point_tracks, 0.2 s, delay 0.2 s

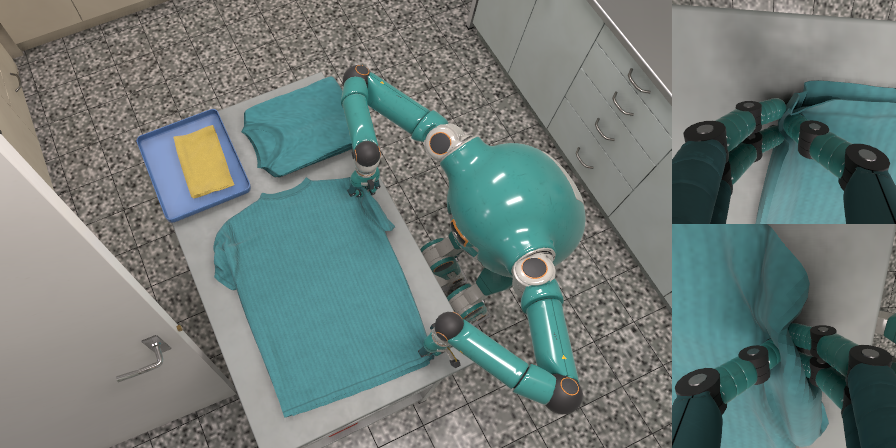R 84 -96 1954, -1 41 91, 90 -38 19, 0, tips 0 -7 144, 12 8 146, -12 8 146. L 270 351 1760, -3 43 90, -90 37 -21, 0, tips 0 8 146, 12 -7 148, -12 -7 148. Base. Camera 1794, -1 -40 -92
0: (364.1, 173.1, 1.845)
1: (359.2, 193.1, 1.953)
2: (365.0, 190.7, 1.956)
3: (0.000, -0.007, 0.144)
4: (0.012, 0.008, 0.146)
5: (-0.012, 0.008, 0.146)
10: (439.9, 337.7, 1.652)
11: (428.9, 350.5, 1.758)
12: (435.2, 347.5, 1.762)
13: (0.000, 0.008, 0.146)
14: (0.012, -0.007, 0.148)
15: (-0.012, -0.007, 0.148)
base: (0.000, 0.000, 0.000)

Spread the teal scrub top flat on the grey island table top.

0: (365.9, 171.4, 1.841)
1: (360.6, 191.5, 1.948)
2: (366.4, 189.0, 1.952)
3: (0.000, 0.008, 0.136)
4: (0.012, -0.004, 0.140)
5: (-0.012, -0.005, 0.140)
10: (443.0, 336.1, 1.649)
11: (431.2, 349.3, 1.755)
12: (437.5, 346.3, 1.759)
13: (0.000, -0.013, 0.135)
14: (0.012, 0.011, 0.139)
15: (-0.012, 0.011, 0.139)
